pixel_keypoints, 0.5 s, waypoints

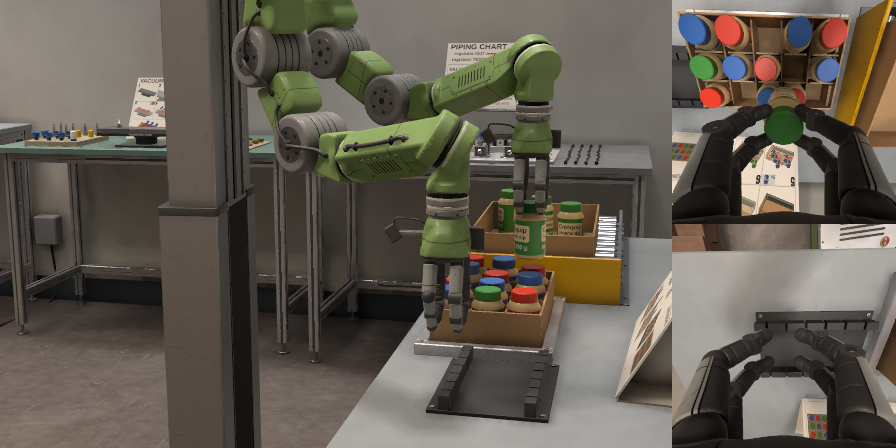R 160 135 1485, 2 98 18, 26 -18 95, 24, tips 19 -20 146, 18 20 146, -18 20 146, -18 -20 147. L 347 -34 1836, 1 98 19, 27 -19 94, 23, tips 20 19 146, 18 -20 146, -18 -18 145, -18 18 146. Base. Camera 474, -1 -98 -19

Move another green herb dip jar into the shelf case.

R609516500607645499611632501t500500500i500500500m500500500r500500499 L692405454692507450689511457t499478490i501535482m501531484r501468483 B500500500
